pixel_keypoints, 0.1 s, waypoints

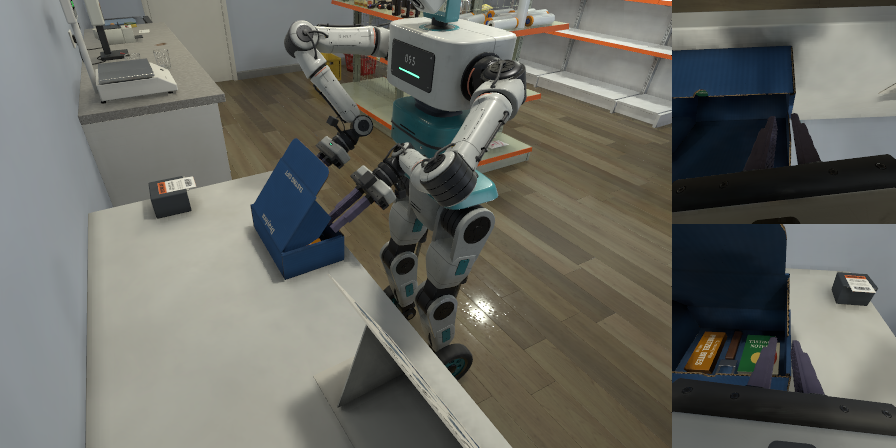R -116 -124 1243, -75 66 0, -40 -45 80, 24. L -9 -3 1071, -75 67 -1, 51 56 -66, 24. Base. Camera 1522, -1 -81 -58

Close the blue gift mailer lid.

R492393503465438500460428506 L533448498504503494493484503 B500500500
